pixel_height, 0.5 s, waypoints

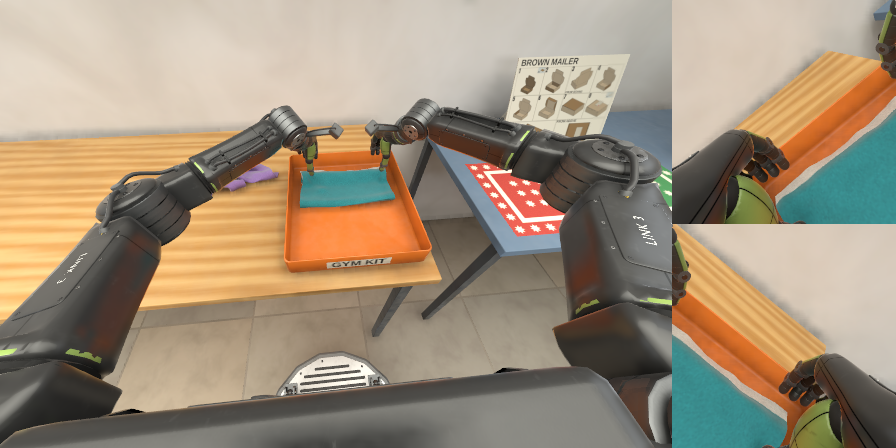R 131 427 589, -8 99 8, -20 -10 97, 56, tips 14 11 125, 21 82 125, 4 82 125, -13 83 122, -28 84 109. L -72 429 571, 6 99 10, -3 10 -99, 56, tips 15 -11 125, 21 -82 125, 4 -82 126, -13 -83 122, -28 -85 109. Base. Head -5 52. Camera 525, 0 79 61, 100 0 0

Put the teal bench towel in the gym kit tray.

R378155115500500500499t500501500i500500500m500500500r500500500l500500500 L311159112500500500499t500500500i500500500m500500500r500500500l500500500 B500500500
